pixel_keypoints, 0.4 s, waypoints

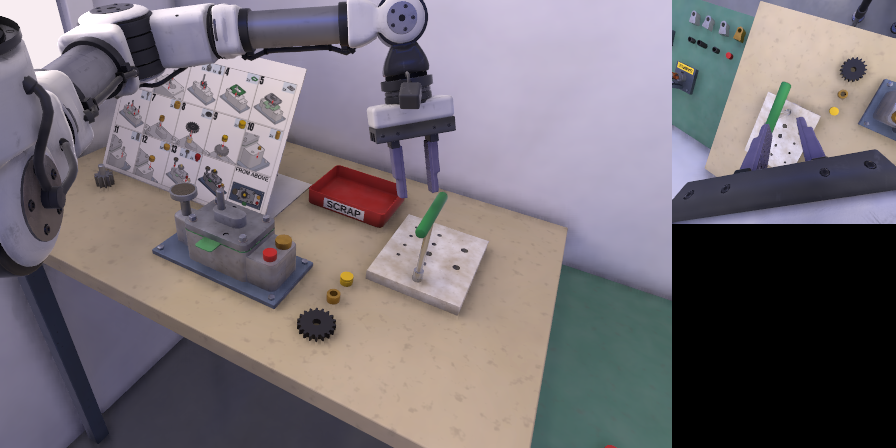R 118 -55 661, 15 94 30, -98 18 -7, 35. Base. Camera 517, 7 -81 -58

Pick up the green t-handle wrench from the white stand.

R601323455611451478572445501
